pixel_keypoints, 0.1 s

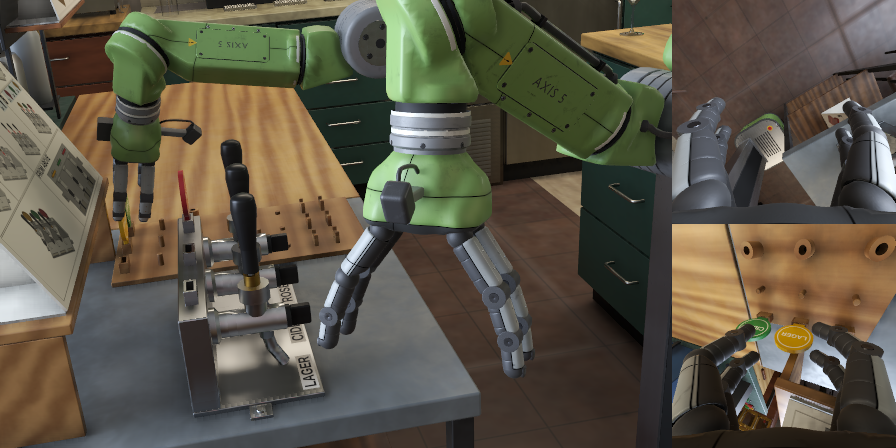R -308 -43 1230, -22 74 63, 19 67 -72, 63, tips 19 -39 147, 18 39 147, -18 40 147, -18 -39 147. L 70 90 644, 0 98 21, -92 -9 38, 126, tips 18 74 147, 18 -74 147, -18 -74 147, -18 74 147. Base. Camera 501, -7 -92 -38

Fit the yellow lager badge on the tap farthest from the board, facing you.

R302360500295430501296486499t500500500i500500500m500500500r500500500 L591444500 B500500500
